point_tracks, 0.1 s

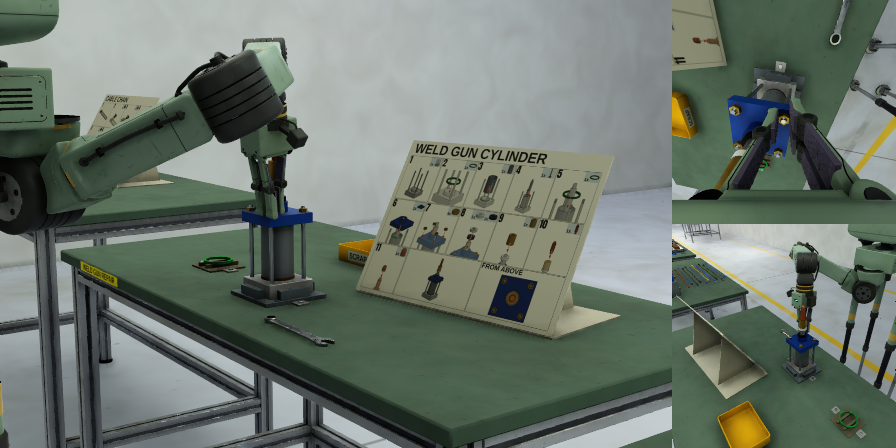R -107 -32 1622, 3 95 31, -72 23 -65, 13. Base. Camera 408, 0 -99 -17
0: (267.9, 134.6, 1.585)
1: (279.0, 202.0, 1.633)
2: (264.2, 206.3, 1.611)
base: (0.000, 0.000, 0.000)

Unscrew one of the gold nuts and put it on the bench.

0: (269.2, 134.5, 1.588)
1: (275.9, 201.5, 1.638)
2: (269.9, 206.4, 1.611)
